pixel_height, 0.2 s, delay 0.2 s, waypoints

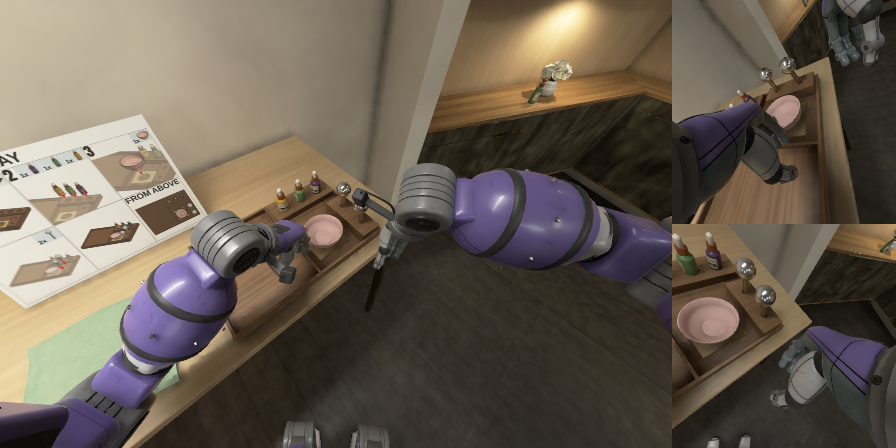R 98 417 253, -24 94 -25, 42 33 84, 38, tips 15 20 124, 21 73 125, 4 73 125, -13 74 122. L -90 442 259, 0 100 -1, -36 -1 -93, 37, tips 15 -21 124, 21 -73 125, 4 -73 125, -13 -74 122. Base. Head 3 51. Camera 520, 0 77 63, 100 0 0

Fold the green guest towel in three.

R379264089523457488499t499499500i500500500m500500500r500500500 L295258079501501501499t500500499i500501500m500499500r500500500 B500500500
